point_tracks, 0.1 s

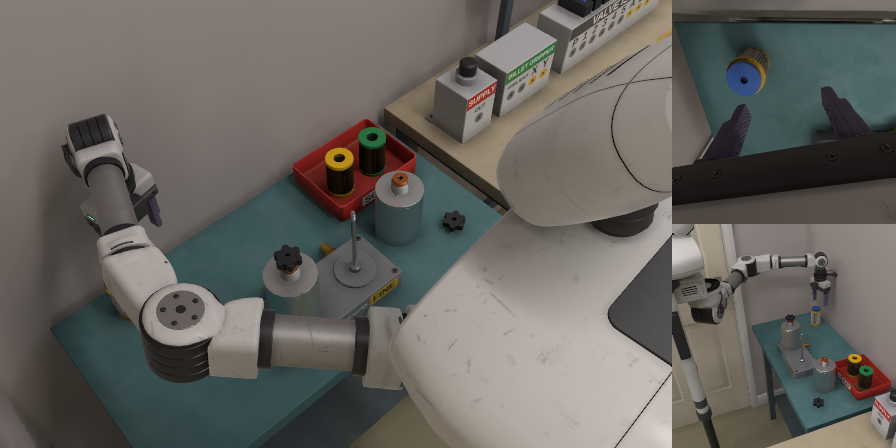R -335 21 1183, 5 62 78, 58 -65 49, 78. Base. Camera 1091, -4 -63 -78
0: (114.7, 187.8, 1.089)
1: (114.0, 254.8, 1.159)
2: (156.1, 216.4, 1.207)
base: (0.000, 0.000, 0.000)

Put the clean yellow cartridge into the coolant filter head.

0: (90.0, 207.4, 1.084)
1: (90.4, 273.5, 1.154)
2: (134.0, 234.4, 1.201)
